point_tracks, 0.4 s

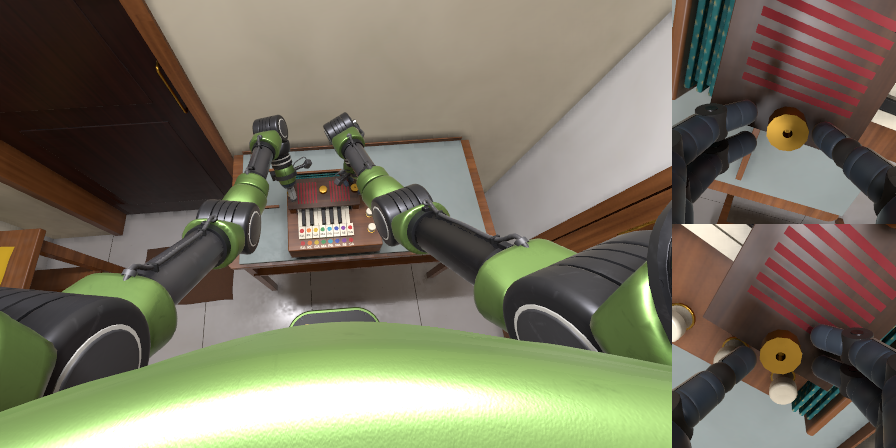R 62 -127 993, 0 35 94, -71 -66 25, 36, tips 0 -27 145, 12 26 146, -12 26 147. L -150 -111 987, 0 35 94, 35 88 -33, 36, tips 0 27 146, 12 -26 147, -12 -25 147. Base. Camera 1044, 0 -36 -93
0: (356.1, 166.0, 0.881)
1: (359.8, 190.4, 0.986)
2: (347.6, 180.0, 1.000)
3: (0.000, -0.027, 0.145)
4: (0.012, 0.026, 0.146)
5: (-0.012, 0.026, 0.147)
10: (283.8, 170.9, 0.875)
11: (292.3, 196.7, 0.978)
12: (287.3, 182.6, 0.996)
13: (0.000, 0.027, 0.146)
14: (0.012, -0.026, 0.147)
15: (-0.012, -0.025, 0.147)
base: (0.000, 0.000, 0.000)

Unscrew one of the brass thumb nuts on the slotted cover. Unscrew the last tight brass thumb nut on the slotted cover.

0: (356.8, 165.8, 0.880)
1: (352.1, 192.6, 0.981)
2: (356.2, 178.3, 1.001)
4: (0.012, 0.025, 0.147)
5: (-0.012, 0.025, 0.147)
10: (284.8, 170.9, 0.874)
11: (284.2, 195.8, 0.977)
12: (296.1, 184.3, 0.993)
15: (-0.012, -0.026, 0.147)
